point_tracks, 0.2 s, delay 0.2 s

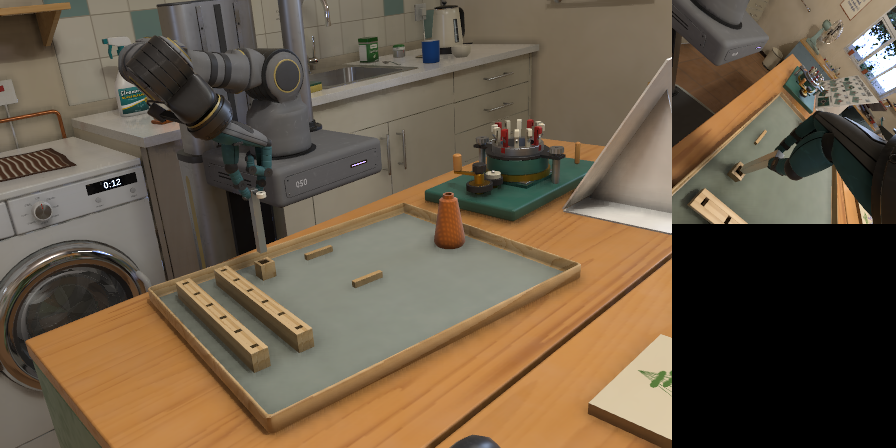R -119 -50 881, 9 93 36, 82 -28 50, 2, tips 13 28 104, 13 47 105, 6 38 53. Base. Camera 1264, -9 -93 -36
0: (240.2, 106.2, 0.837)
1: (245.8, 190.6, 0.875)
2: (259.3, 186.8, 0.887)
3: (0.013, 0.028, 0.104)
4: (0.013, 0.047, 0.105)
5: (0.006, 0.038, 0.053)
base: (0.000, 0.000, 0.000)

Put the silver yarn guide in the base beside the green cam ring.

0: (253.5, 25.5, 0.806)
1: (259.1, 116.4, 0.846)
2: (272.4, 113.9, 0.854)
3: (0.014, 0.040, 0.101)
4: (0.016, 0.035, 0.101)
5: (0.006, 0.038, 0.052)
